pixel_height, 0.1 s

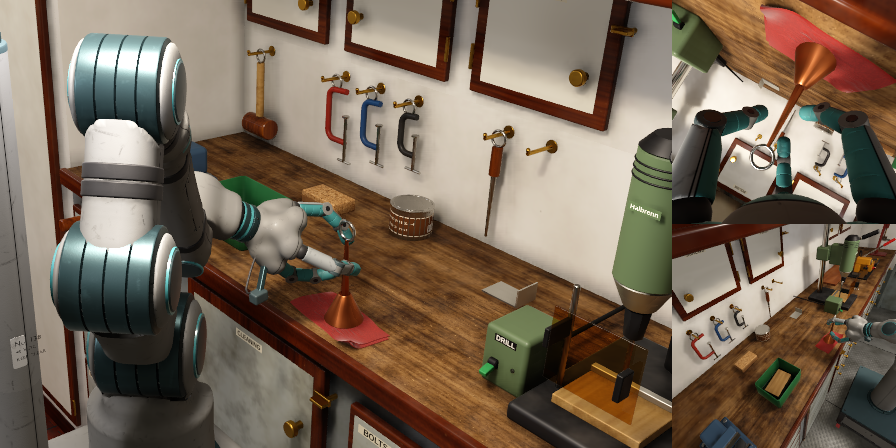R 41 642 1280, 80 47 37, -45 5 89, 51, tips 0 -36 179, 30 18 179, -31 18 179. Camera 758, 2 41 91, 100 -5 0

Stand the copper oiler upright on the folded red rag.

R329254126500500500501t500500500i500500499m500501499
